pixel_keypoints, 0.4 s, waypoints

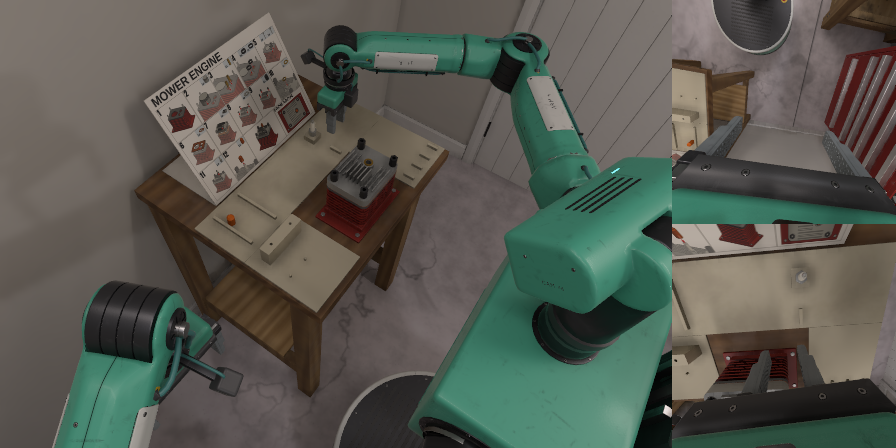R 0 -249 1150, -5 56 83, 49 -71 51, 36. L -200 209 622, -4 55 83, -57 67 -47, 110. Base. Camera 971, 4 -55 -83

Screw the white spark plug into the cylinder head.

R485280549487347545481325545 L325689500 B500500500
